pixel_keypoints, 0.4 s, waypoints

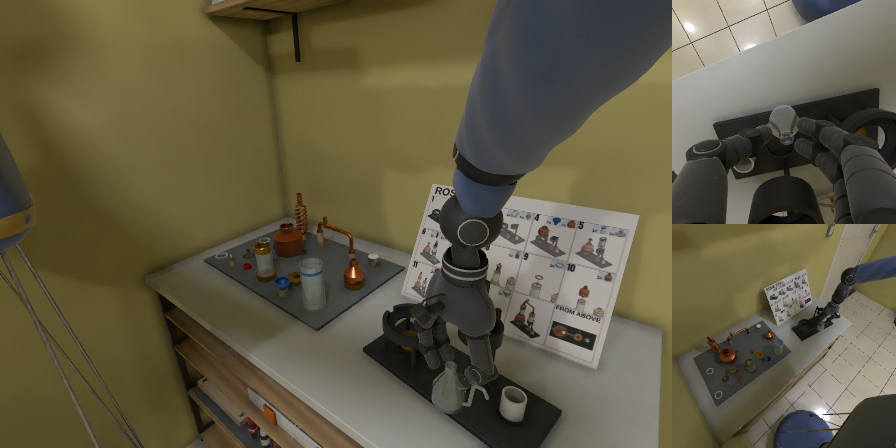R 187 230 570, 6 89 45, -42 -39 82, 30, tips 0 -27 176, 15 26 178, -15 26 178. Base. Camera 535, -5 -92 -38

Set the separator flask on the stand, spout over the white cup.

R610624485616729486595696487t500500500i500500500m500500500 B500500500
